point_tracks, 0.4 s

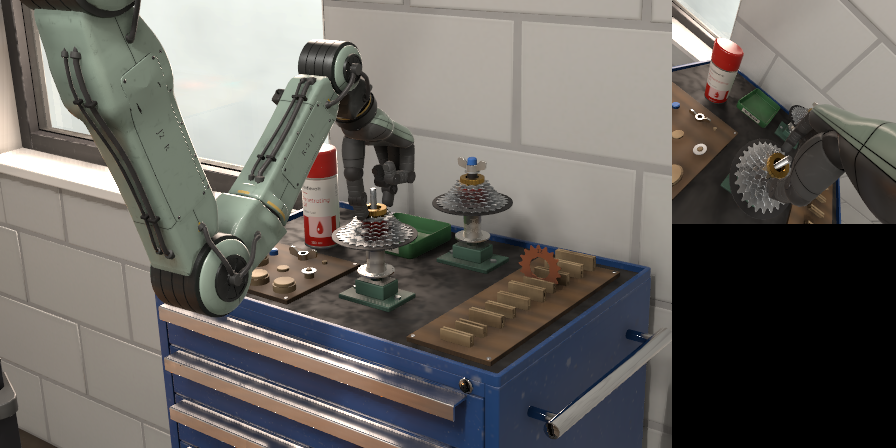R 59 -34 1633, 4 94 33, 59 -29 76, 30, tips 19 22 148, 19 90 150, 8 53 89, -14 49 80. Base. Camera 656, -5 -94 -33
0: (371.3, 123.5, 1.594)
1: (364.6, 205.3, 1.614)
2: (383.2, 196.3, 1.652)
3: (0.019, 0.022, 0.148)
4: (0.019, 0.090, 0.150)
5: (0.008, 0.053, 0.089)
6: (-0.014, 0.049, 0.080)
base: (0.000, 0.000, 0.000)

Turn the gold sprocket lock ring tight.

0: (371.5, 123.3, 1.595)
1: (367.2, 205.5, 1.612)
2: (380.1, 195.8, 1.655)
4: (0.019, 0.091, 0.150)
5: (0.008, 0.053, 0.090)
